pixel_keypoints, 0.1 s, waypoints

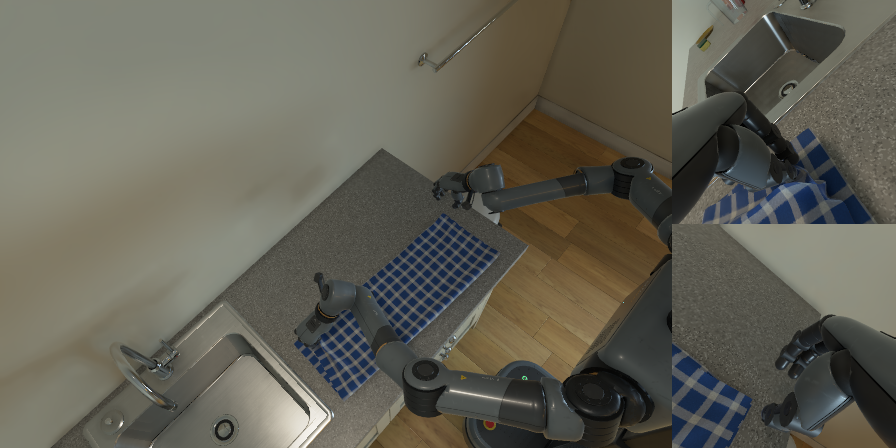R 353 -76 1477, 11 50 86, -72 -56 42, 41, tips 17 18 124, 26 75 125, 6 75 124, -15 75 121. L -69 325 1352, 11 50 86, 79 -57 23, 0, tips 14 -38 124, 24 -50 125, 6 -45 64, -13 -41 57. Camera 2276, -11 -50 -86

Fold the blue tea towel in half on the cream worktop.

R613430500618471498601454501t500500500i500500500m500500500r500500500 L469645497478661498473667498t504487496i499513495m500500500r500500500
